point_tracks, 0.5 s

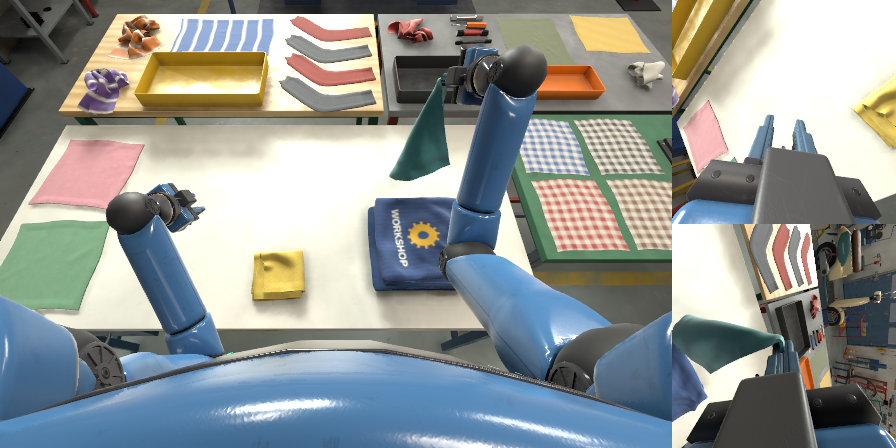R 249 -314 664, -11 -39 91, 7 -92 -39, 3. L -348 -47 743, -1 -13 99, 58 81 11, 29. Base. Head 0 62. Camera 1662, 0 -47 -88
0: (479.1, 76.3, 0.555)
1: (448.3, 84.9, 0.669)
2: (450.6, 73.1, 0.660)
10: (165.4, 207.7, 0.624)
11: (198.6, 211.8, 0.746)
12: (185.9, 195.3, 0.740)
base: (0.000, 0.000, 0.000)
head: (0.000, 1.078)

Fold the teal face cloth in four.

0: (441.7, 88.6, 0.519)
1: (414.1, 84.5, 0.624)
2: (416.3, 73.7, 0.614)
10: (165.3, 207.8, 0.624)
11: (198.5, 211.8, 0.746)
12: (185.9, 195.3, 0.740)
